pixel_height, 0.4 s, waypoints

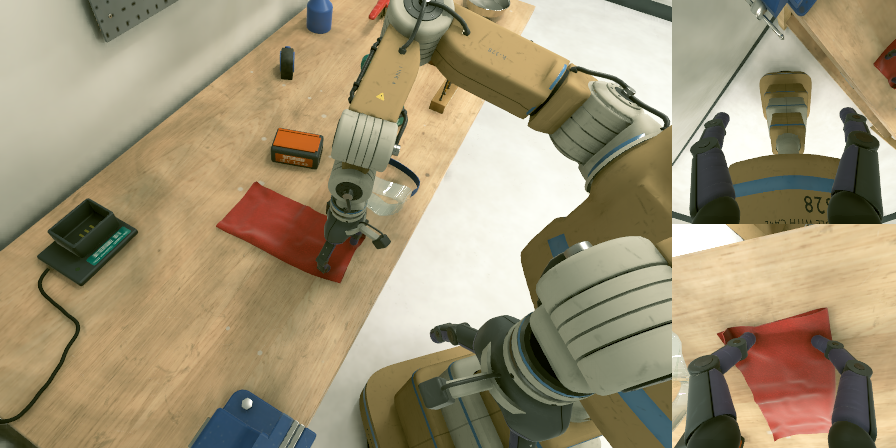R 68 691 406, 1 100 1, -66 2 -75, 66, tips 0 -42 146, 0 41 147. L 173 432 84, 0 100 0, -27 0 96, 126, tips 0 75 146, 0 -74 147. Camera 709, 7 82 56, 100 -9 0

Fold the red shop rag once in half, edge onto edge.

R339253016499499501501t500500500i500500500 L468403277500500500500
